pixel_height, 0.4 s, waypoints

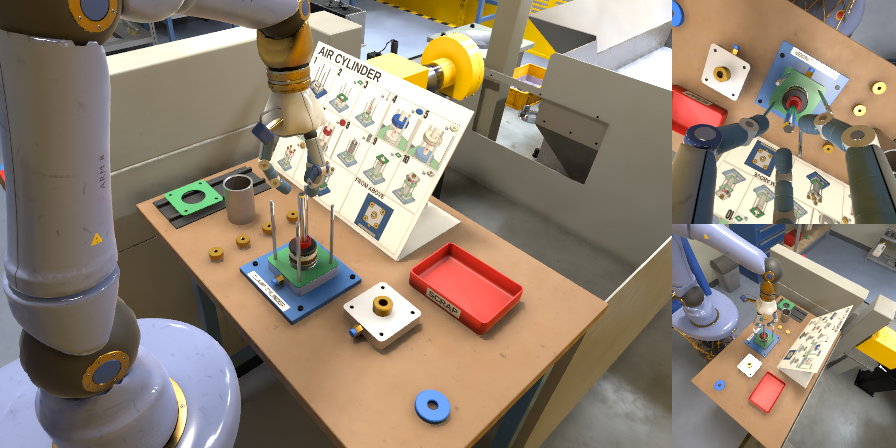R -41 440 633, 10 99 -14, -61 17 77, 34, tips 0 -25 146, 21 12 147, -22 13 147. Base. Camera 646, 2 64 77, 100 -3 0

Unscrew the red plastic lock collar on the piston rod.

R301175219494485498499t500500500i499500499m500500499 B500500500
